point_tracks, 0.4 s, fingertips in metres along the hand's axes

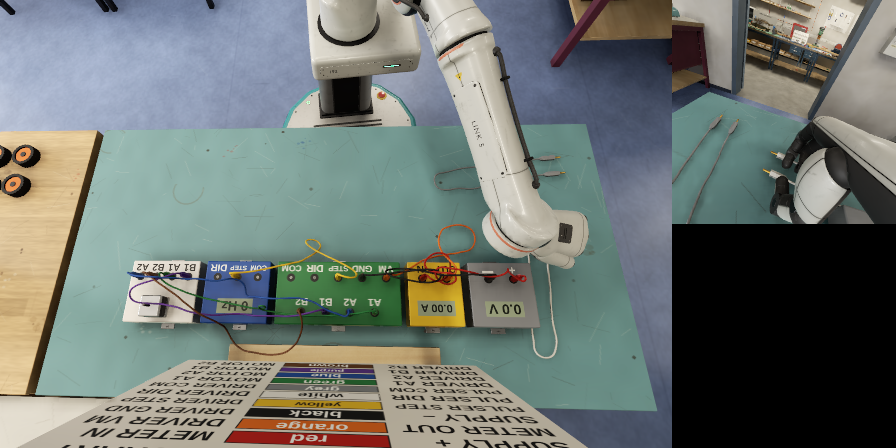R 436 6 776, 8 3 100, 99 13 -8, 5, tips 24 47 155, 26 85 157, 9 61 106, -14 57 93, -30 55 85. Base. Camera 774, -5 -32 -95
0: (559.3, 224.0, 0.656)
1: (523.3, 224.8, 0.777)
2: (534.7, 226.2, 0.775)
3 thumb: (0.024, 0.047, 0.155)
4 index: (0.026, 0.085, 0.157)
5 middle: (0.009, 0.061, 0.106)
6 ring: (-0.014, 0.057, 0.093)
7 little: (-0.030, 0.055, 0.085)
base: (0.000, 0.000, 0.000)

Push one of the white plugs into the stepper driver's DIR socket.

0: (558.6, 224.7, 0.658)
1: (522.8, 225.5, 0.778)
2: (534.1, 227.0, 0.776)
4 index: (0.025, 0.086, 0.157)
5 middle: (0.008, 0.062, 0.105)
7 little: (-0.031, 0.056, 0.084)
